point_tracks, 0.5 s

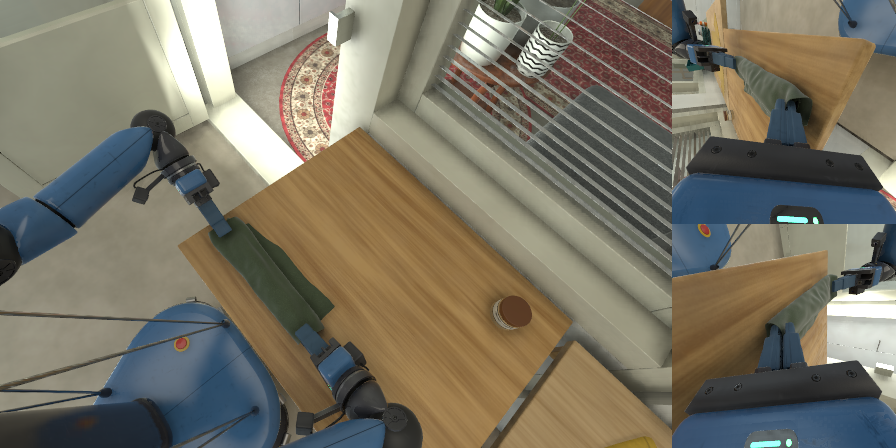R -54 204 619, -60 -36 72, -27 -75 -60, 7. L -233 10 694, 50 83 25, -43 -2 90, 2. Base. Camera 679, 9 -43 -90
0: (346.0, 380.3, 0.533)
1: (307.7, 338.7, 0.628)
2: (302.9, 330.5, 0.611)
10: (185.7, 177.1, 0.664)
11: (220.6, 227.7, 0.704)
12: (222.0, 228.1, 0.684)
base: (0.000, 0.000, 0.000)

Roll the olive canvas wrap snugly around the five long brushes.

0: (347.4, 380.4, 0.530)
1: (308.8, 338.8, 0.625)
2: (303.9, 330.3, 0.608)
10: (185.0, 175.6, 0.661)
11: (220.1, 226.4, 0.701)
12: (221.4, 226.7, 0.682)
